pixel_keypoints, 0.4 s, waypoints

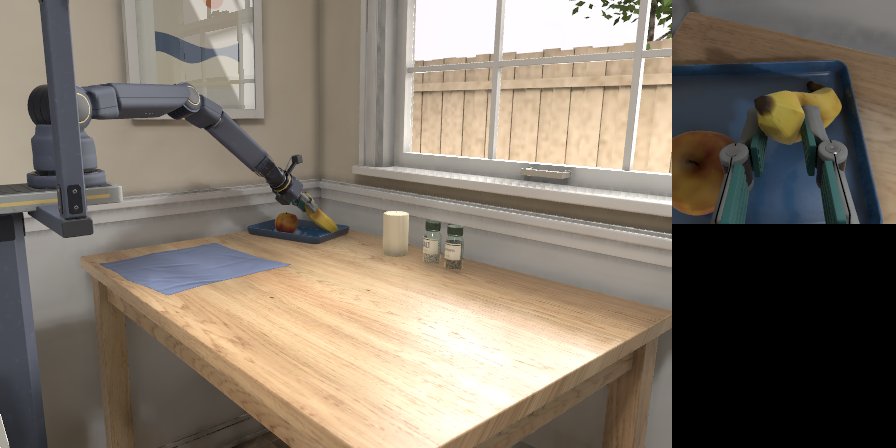R -85 -52 1678, 49 47 74, 82 4 -57, 25. Camera 381, 0 -98 -20

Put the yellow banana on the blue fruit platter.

R451445506465472509481474505
